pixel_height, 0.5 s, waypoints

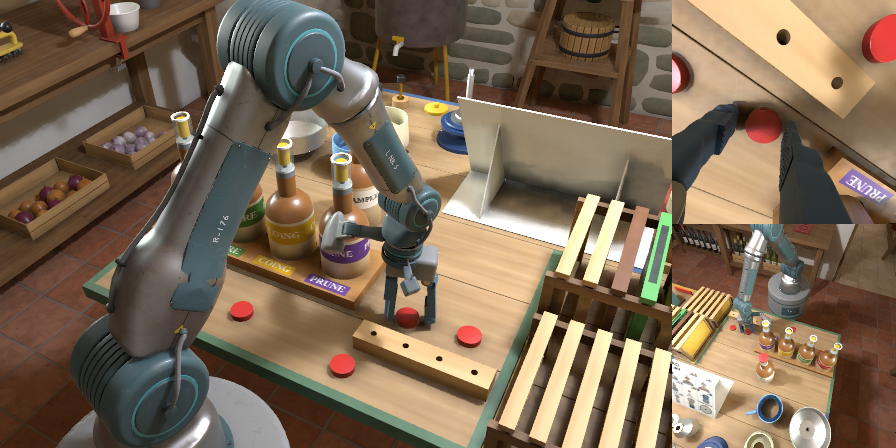R 72 809 783, -8 100 2, -98 -8 18, 54. Base. Camera 829, -3 61 79, 100 4 0

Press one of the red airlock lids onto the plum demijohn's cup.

R394313014500500500481 B500500500
